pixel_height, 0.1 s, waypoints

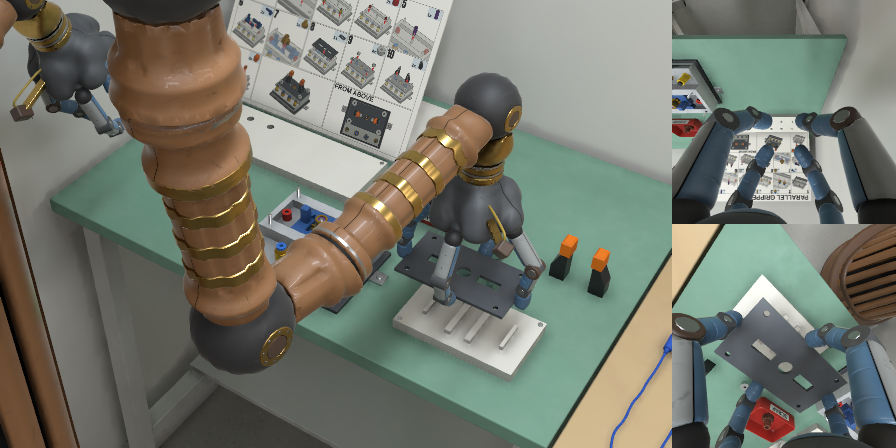R 186 995 1030, 0 100 0, -83 0 56, 163, tips 0 -84 179, 50 2 178, 1 99 180, -60 2 178. L -332 881 1279, 26 88 39, -94 33 -12, 50, tips 0 35 179, 35 0 179, 0 -35 179, -34 0 179. Base. Camera 1102, 0 66 75, 100 0 0

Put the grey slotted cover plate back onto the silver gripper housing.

R429248117500500500485t500523499i475503491m500466503r525500493 L111102221500499500499t500500499i500500500m500500500r500500500 B500500500
